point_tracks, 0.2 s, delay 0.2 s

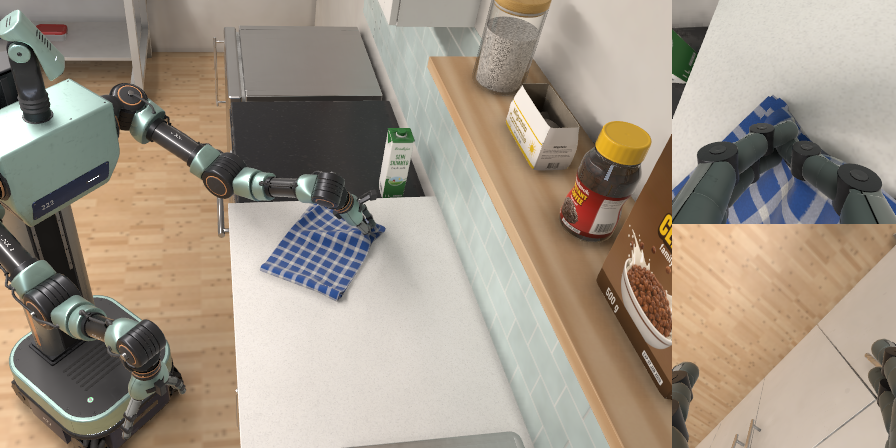R -397 401 1447, -9 73 68, 59 -51 63, 126, tips 0 -75 146, 12 74 147, -12 74 147. L 88 1 1817, 46 36 81, 25 83 -51, 0, tips 0 3 145, 12 2 146, -12 -8 148. Camera 2194, 9 -73 -68
0: (146.7, 375.9, 1.365)
1: (125.8, 431.3, 1.401)
2: (177.1, 385.2, 1.492)
3: (0.000, -0.075, 0.146)
4: (0.012, 0.074, 0.147)
5: (-0.012, 0.074, 0.147)
10: (348.0, 206.8, 1.720)
11: (368.4, 226.6, 1.812)
12: (366.4, 220.5, 1.822)
13: (0.000, 0.003, 0.145)
14: (0.012, 0.002, 0.146)
15: (-0.012, -0.008, 0.148)

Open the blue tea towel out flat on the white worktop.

0: (146.8, 376.0, 1.365)
1: (125.9, 431.3, 1.401)
2: (177.2, 385.2, 1.493)
10: (347.9, 204.0, 1.708)
11: (368.3, 224.0, 1.800)
12: (366.3, 217.9, 1.810)
13: (0.000, -0.028, 0.124)
14: (0.012, 0.024, 0.132)
15: (-0.012, 0.020, 0.131)
